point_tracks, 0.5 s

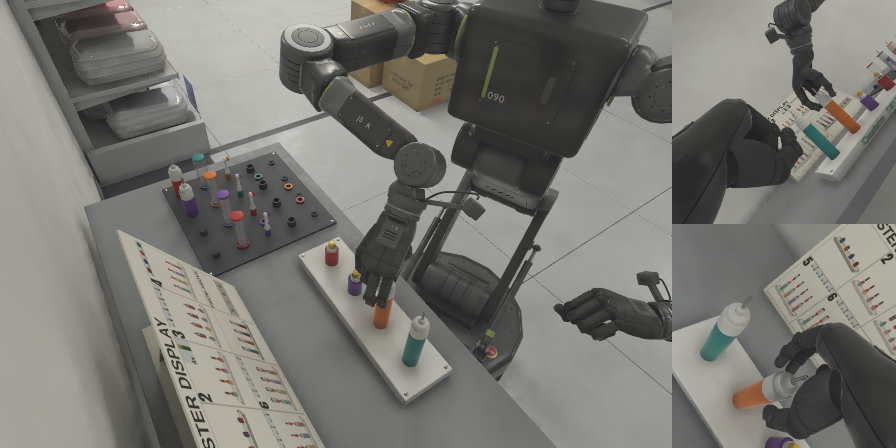R 88 112 742, -2 69 72, -52 61 -60, 42, tips 15 18 124, 24 75 125, 7 75 125, -10 40 66, -21 39 60. L 374 173 711, -80 49 35, 60 65 46, 0, tips 35 -65 102, 21 -42 64, 6 -40 64, -10 -38 59, -22 -37 55. Base. Camera 741, 2 -70 -72
0: (393.2, 242.0, 0.655)
1: (392.8, 275.1, 0.760)
2: (376.9, 299.7, 0.723)
3: (0.015, 0.018, 0.124)
4: (0.024, 0.075, 0.125)
5: (0.007, 0.075, 0.125)
6: (-0.010, 0.040, 0.066)
7: (-0.021, 0.039, 0.060)
10: (632.3, 295.5, 0.669)
11: (559.8, 329.2, 0.716)
12: (555.5, 322.7, 0.707)
13: (0.035, -0.065, 0.102)
14: (0.021, -0.042, 0.064)
15: (0.006, -0.040, 0.064)
16: (-0.010, -0.038, 0.059)
17: (-0.022, -0.037, 0.055)
base: (0.000, 0.000, 0.000)

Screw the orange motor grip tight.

0: (393.8, 241.4, 0.655)
1: (379.0, 273.1, 0.762)
2: (392.3, 301.0, 0.721)
6: (-0.010, 0.041, 0.065)
10: (632.4, 295.6, 0.669)
11: (559.9, 329.4, 0.716)
12: (555.6, 322.9, 0.706)
13: (0.035, -0.065, 0.101)
